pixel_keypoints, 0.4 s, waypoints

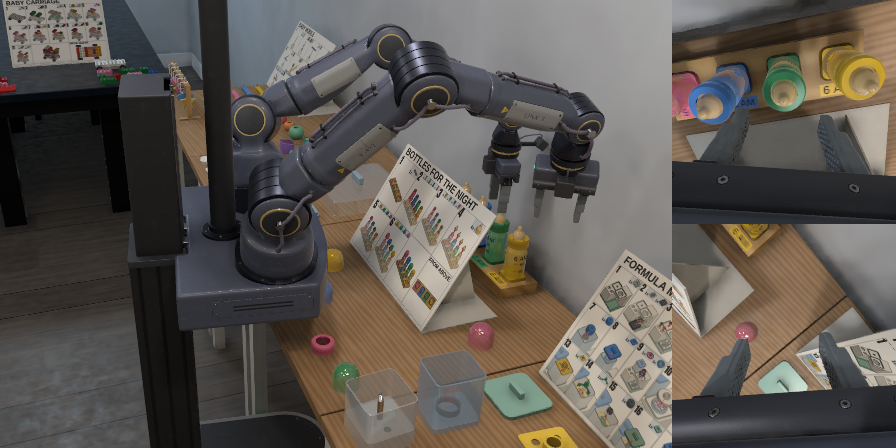R 424 -22 1405, 5 71 70, 97 14 -22, 62. L 386 -55 1751, -3 88 47, 9 47 -88, 63. Base. Camera 954, 3 -88 -47

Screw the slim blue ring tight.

R729410500 L665393500671472504645453495 B500500500
